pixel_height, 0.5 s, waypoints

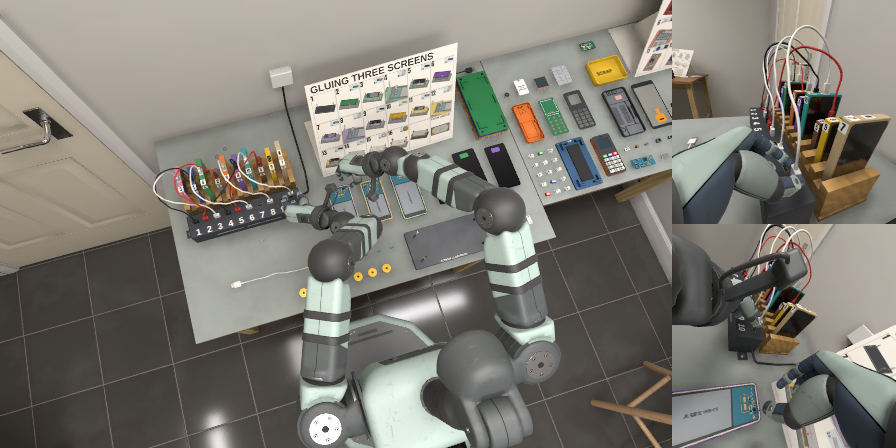R 55 1135 431, -9 98 -15, -85 1 52, 11, tips 12 23 104, 13 56 105, 5 36 62, -8 34 55. L -98 1157 396, -27 59 76, 94 0 33, 6, tips 13 -25 105, 13 -50 106, 6 -37 57, -8 -35 50. Base. Camera 1253, 2 96 26, 100 -2 0

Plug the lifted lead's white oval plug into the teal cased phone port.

R346180117500500500499t500500500i500500500m500500501r500499500 L289195094495503498494t499495499i500506498m500500500r500500500 B500500500
